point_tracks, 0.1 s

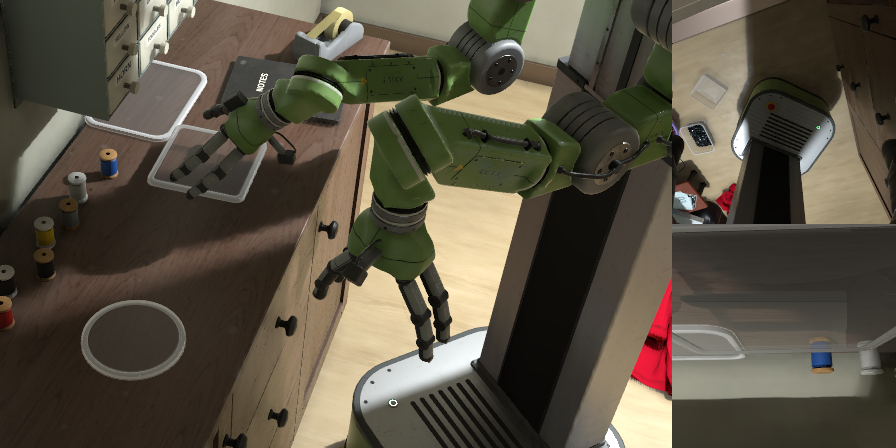R -216 -114 1769, -76 36 54, -22 64 -74, 126, tips 18 -87 138, 18 86 139, -18 80 143, -18 -82 142. L 53 101 1294, -9 74 67, -81 -45 38, 126, tips 18 74 147, 18 -74 147, -18 -74 147, -18 74 147. Camera 1170, 9 -74 -67
0: (253.2, 120.4, 1.704)
1: (212.6, 125.0, 1.822)
2: (184.4, 179.7, 1.715)
3: (0.018, -0.087, 0.138)
4: (0.018, 0.086, 0.139)
5: (-0.018, 0.080, 0.143)
6: (-0.018, -0.082, 0.142)
10: (393.0, 235.0, 1.213)
11: (329.4, 280.9, 1.321)
12: (433.2, 340.7, 1.266)
13: (0.018, 0.074, 0.147)
14: (0.018, -0.074, 0.147)
15: (-0.018, -0.074, 0.147)
16: (-0.018, 0.074, 0.147)

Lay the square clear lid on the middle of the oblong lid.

0: (258.6, 101.1, 1.743)
1: (219.1, 106.3, 1.862)
2: (190.6, 158.3, 1.755)
3: (0.018, -0.084, 0.140)
4: (0.018, 0.081, 0.142)
5: (-0.018, 0.079, 0.143)
6: (-0.018, -0.081, 0.142)
10: (393.1, 235.0, 1.213)
11: (329.5, 280.9, 1.321)
12: (433.2, 340.7, 1.266)
